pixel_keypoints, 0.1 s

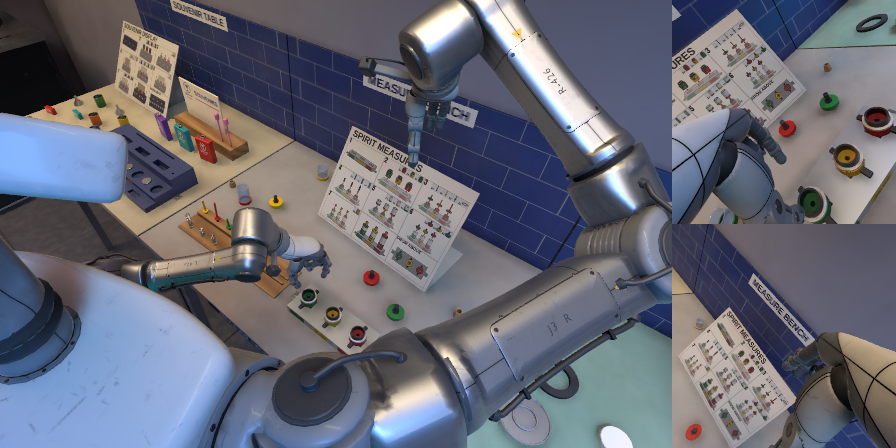R 142 -149 692, -1 70 72, 35 -67 65, 104, tips 9 -10 133, 25 112 135, 7 113 135, -11 113 131. L -61 133 958, 2 73 68, -88 34 -34, 33, tips 13 -18 134, 17 -86 136, 7 -47 80, -11 -43 71. Base. Camera 892, 1 -70 -72

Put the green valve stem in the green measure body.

R592273500571402500587346500t500500500 L453507525451564526466554522t501492500i499511500m500500500r500500500 B500500500
